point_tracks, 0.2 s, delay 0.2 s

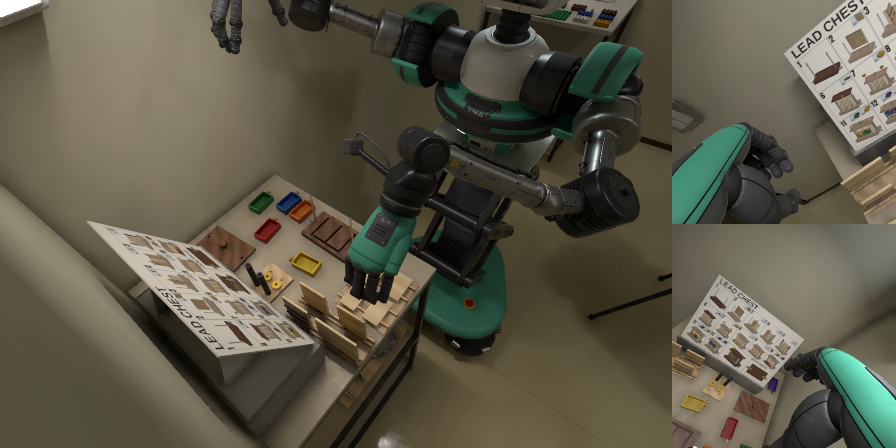R -138 -341 657, 9 62 78, -67 62 -41, 96, tips 15 -12 123, 21 106 124, 4 106 125, -13 107 122, -28 104 102. L 54 85 593, 10 62 78, 62 -65 44, 20, tips 15 -30 123, 21 -64 124, 4 -66 125, -12 -68 122, -28 -70 109. Base. Camera 1672, -9 -62 -78
0: (237.4, -49.4, 0.563)
1: (281.2, 18.7, 0.681)
2: (231.8, 44.8, 0.633)
3: (0.015, -0.012, 0.123)
4: (0.021, 0.106, 0.124)
5: (0.004, 0.106, 0.125)
6: (-0.013, 0.107, 0.122)
7: (-0.028, 0.104, 0.102)
10: (366.6, 230.3, 0.500)
11: (376.0, 266.9, 0.602)
12: (361.5, 284.7, 0.584)
13: (0.015, -0.030, 0.123)
14: (0.021, -0.064, 0.124)
15: (0.004, -0.066, 0.125)
16: (-0.012, -0.068, 0.122)
17: (-0.028, -0.070, 0.109)
base: (0.000, 0.000, 0.000)

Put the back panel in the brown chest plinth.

0: (237.4, -49.5, 0.564)
1: (281.2, 18.6, 0.681)
2: (231.8, 44.7, 0.633)
10: (346.5, 253.0, 0.551)
11: (359.0, 281.6, 0.655)
12: (343.3, 301.3, 0.634)
13: (0.015, -0.026, 0.124)
14: (0.021, -0.068, 0.125)
15: (0.004, -0.068, 0.125)
